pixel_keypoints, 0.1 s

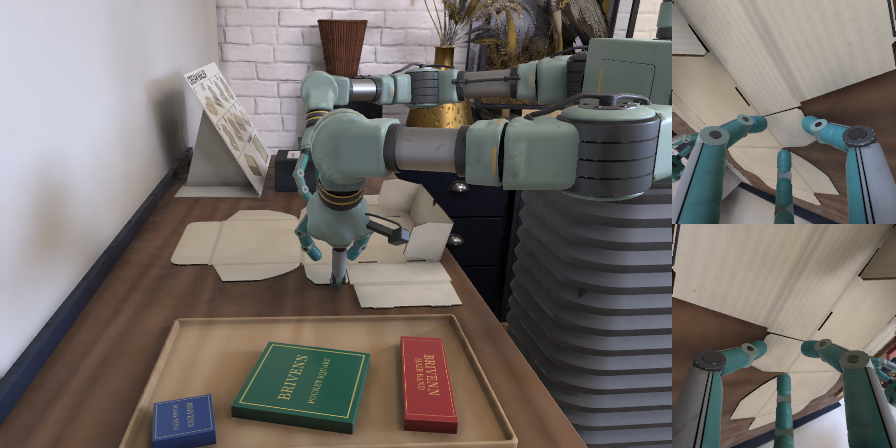R -29 -56 1163, 3 98 -19, 7 -19 -98, 45, tips 0 -31 147, 26 15 146, -26 15 147. L -2 56 850, -5 63 77, 6 77 -63, 46, tips 0 32 147, 27 -15 147, -26 -15 146. Base. Camera 370, 1 -94 -34

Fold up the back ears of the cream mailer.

R484374505485461494486447500t500501500i501500500m501500500 L503478491499573503498521495t500498500i500500500m500501501 B500500500
